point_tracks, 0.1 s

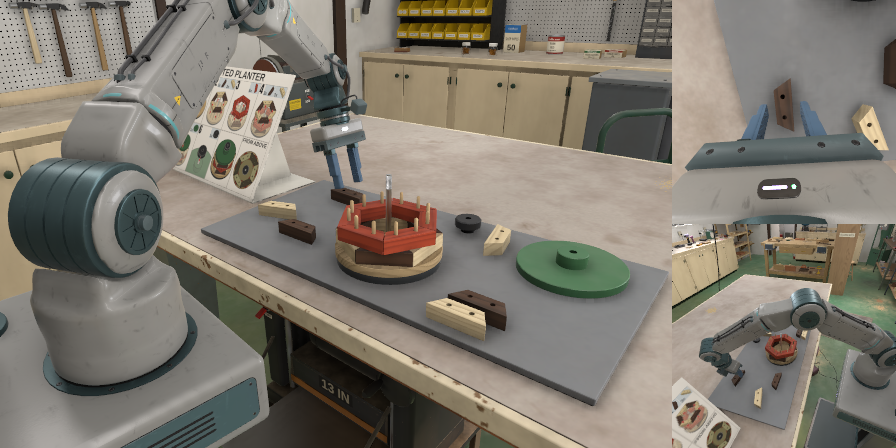R 26 -94 1092, 22 95 21, -73 30 -62, 46. Base. Camera 426, -4 -91 -41
0: (334.6, 123.0, 1.067)
1: (357.8, 175.0, 1.112)
2: (335.9, 182.7, 1.071)
base: (0.000, 0.000, 0.000)

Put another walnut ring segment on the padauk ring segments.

0: (334.9, 132.7, 1.076)
1: (357.8, 183.9, 1.121)
2: (336.2, 191.9, 1.080)
